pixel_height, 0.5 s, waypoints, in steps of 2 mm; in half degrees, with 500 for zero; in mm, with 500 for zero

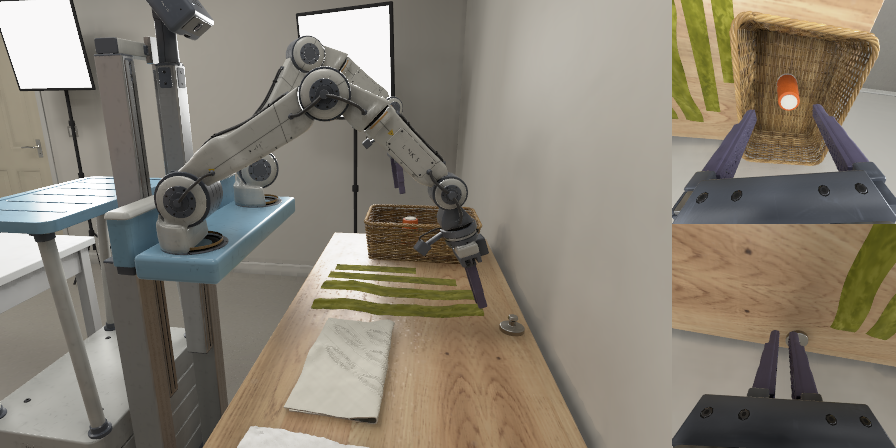R 294 402 805, 33 94 -1, 4 0 100, 12. L 197 270 1329, 16 99 1, -5 -1 100, 76. Camera 1374, 0 28 96, 100 1 0

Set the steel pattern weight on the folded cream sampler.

R506305470500493503532 L398186552
